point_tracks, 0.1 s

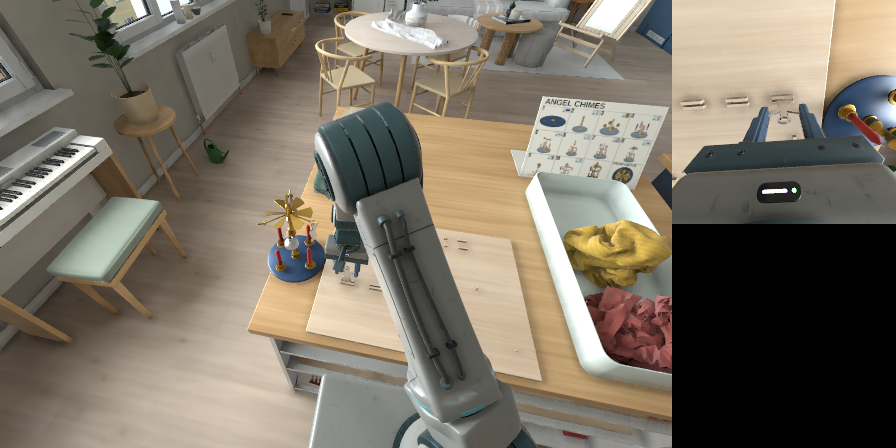R 30 129 836, 0 67 74, -98 -14 12, 43. Base. Head 10 48. Camera 784, 0 -67 -74
0: (347.2, 242.6, 0.747)
1: (357.0, 271.3, 0.832)
2: (334.7, 267.7, 0.840)
base: (0.000, 0.000, 0.000)
head: (0.173, 0.839)

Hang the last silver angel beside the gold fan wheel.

0: (342.8, 238.1, 0.731)
1: (351.6, 266.6, 0.819)
2: (332.2, 265.5, 0.821)
